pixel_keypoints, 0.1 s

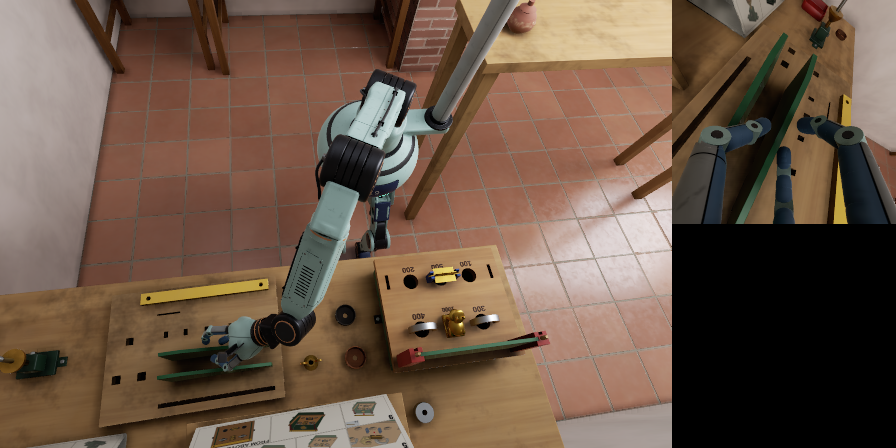R -292 297 904, -81 35 47, -15 -90 41, 35, tips 0 -26 146, 22 13 146, -22 13 146. Base. Camera 1870, 7 -43 -90

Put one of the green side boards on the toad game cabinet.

R411667503378697505378667502t500507500i494497500m506497500 B500500500
